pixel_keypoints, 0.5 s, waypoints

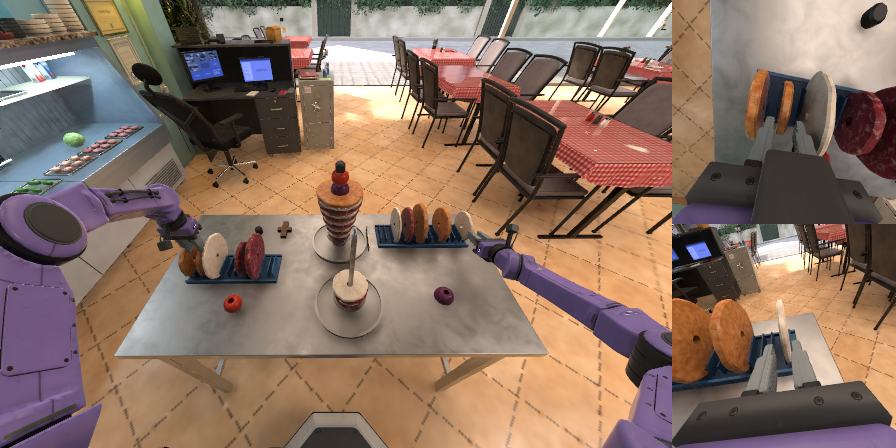R 516 42 831, -1 -39 92, 100 -1 1, 23. L -465 77 741, 0 65 76, 100 -1 1, 28. Base. Head 0 45. Camera 718, 0 -71 -70

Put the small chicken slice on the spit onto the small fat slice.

R659540500 L347511544371543539359543539 B500500500
